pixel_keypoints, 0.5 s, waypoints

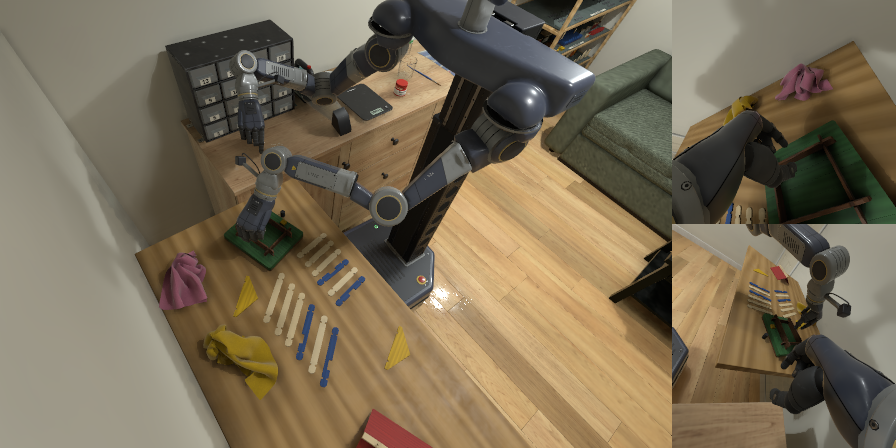R -242 -252 1097, -4 69 72, 24 71 -67, 21, tips 15 22 124, 15 72 126, 6 43 74, -10 40 66, -21 39 60. L -236 27 976, -8 57 82, 51 -68 53, 14, tips 15 -26 124, 15 -67 126, 6 -43 74, -10 -40 66, -21 -39 59. Base. Camera 904, 8 -57 -82

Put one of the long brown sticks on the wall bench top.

R419329500423377497424386503t500500500i500500500m500500500r500500500l500500500 L411481517419514512415522518t500493500i501512500m500500500r500500500l500500500 B500500500
